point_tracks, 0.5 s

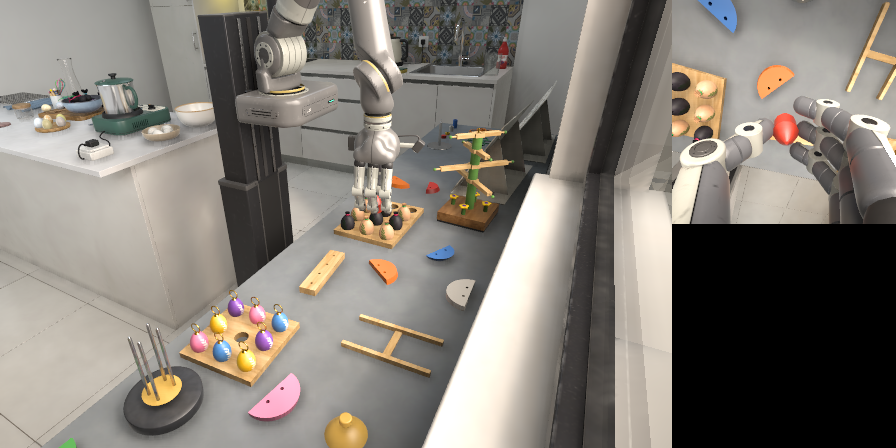R 95 -55 996, 4 88 47, -29 46 -84, 24, tips 0 -23 175, 30 19 177, 0 24 178, -30 19 177. Base. Camera 1451, -3 -88 -48
0: (376.1, 150.4, 0.939)
1: (377.5, 195.7, 1.014)
2: (373.6, 203.5, 0.977)
3: (0.000, -0.023, 0.175)
4: (0.030, 0.019, 0.177)
5: (0.000, 0.024, 0.178)
6: (-0.030, 0.019, 0.177)
base: (0.000, 0.000, 0.000)

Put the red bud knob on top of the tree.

0: (404.8, 113.9, 0.967)
1: (401.9, 161.4, 1.037)
2: (403.6, 165.8, 1.011)
3: (0.000, -0.019, 0.174)
4: (0.030, 0.018, 0.177)
5: (0.000, 0.016, 0.176)
